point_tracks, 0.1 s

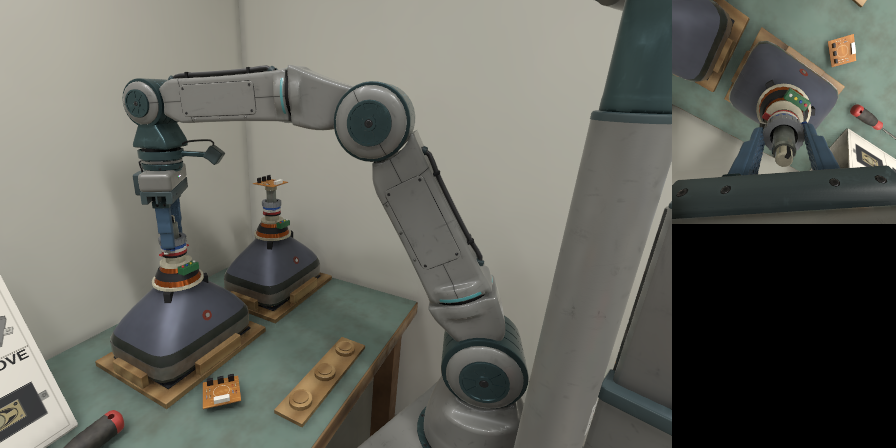R -289 20 673, -2 94 33, 14 33 -93, 44. Camera 1247, 2 -94 -33
0: (162.3, 167.1, 0.633)
1: (175.5, 228.3, 0.703)
2: (166.0, 241.4, 0.643)

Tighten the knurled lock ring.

0: (162.5, 167.2, 0.632)
1: (183.2, 229.2, 0.699)
2: (158.2, 240.8, 0.645)
